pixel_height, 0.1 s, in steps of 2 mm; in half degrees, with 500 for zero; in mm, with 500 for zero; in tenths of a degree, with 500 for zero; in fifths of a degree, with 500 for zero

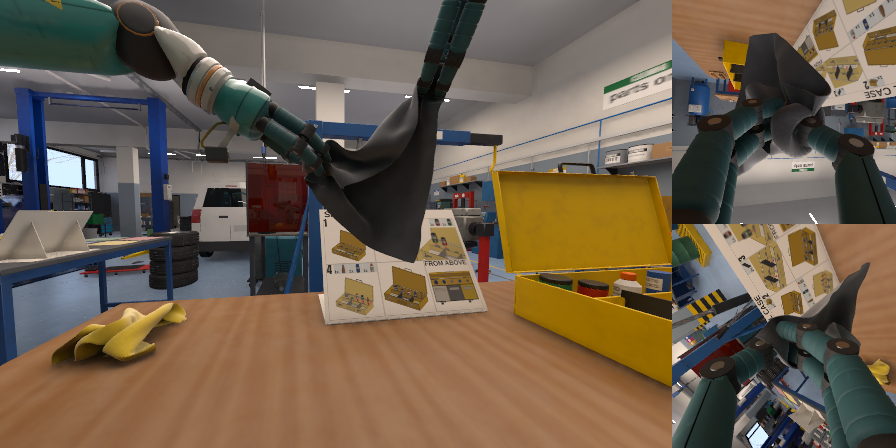R 133 -175 315, -6 67 74, -36 67 -65, 0, tips 0 -7 145, 12 1 146, -12 3 147. L -28 -75 346, 80 50 34, -39 0 92, 0, tips 0 8 143, 12 -8 146, -12 -6 145. Base. Head 12 3. Camera 1108, 0 5 100, 100 0 0

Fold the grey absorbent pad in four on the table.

R433082642t500516492i500488494m500486493 L316162591t500494497i500506497m500503498 B500500500 E500501
